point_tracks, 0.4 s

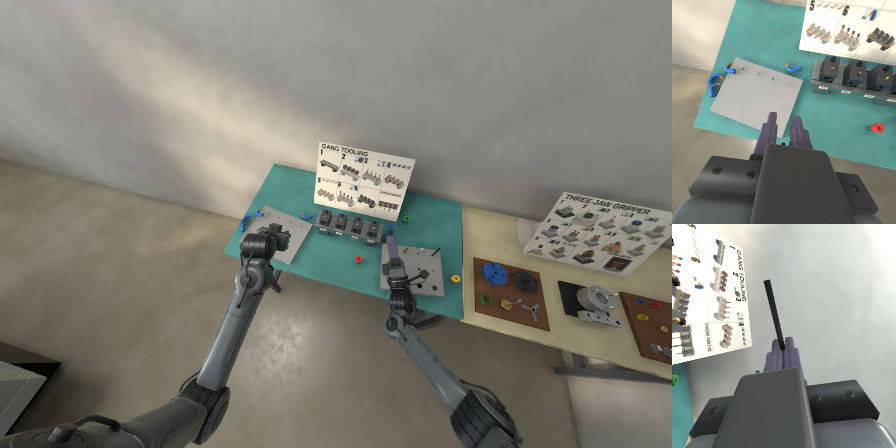R 185 52 757, -16 -98 12, -21 -8 -97, 5. L -189 34 781, 4 -13 99, 97 25 -1, 22. Base. Head 15 60. Camera 1794, 0 -51 -86
0: (396.5, 274.1, 0.743)
1: (389.7, 238.4, 0.770)
2: (389.8, 238.3, 0.745)
10: (269.5, 239.5, 0.662)
11: (286.6, 234.1, 0.781)
12: (275.1, 231.2, 0.781)
base: (0.000, 0.000, 0.000)
head: (0.260, 1.039)

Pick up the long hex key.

0: (396.2, 274.0, 0.743)
1: (389.4, 238.3, 0.767)
2: (389.6, 238.2, 0.747)
10: (269.2, 239.4, 0.662)
11: (286.4, 234.0, 0.781)
12: (274.8, 231.1, 0.781)
base: (0.004, 0.013, 0.112)
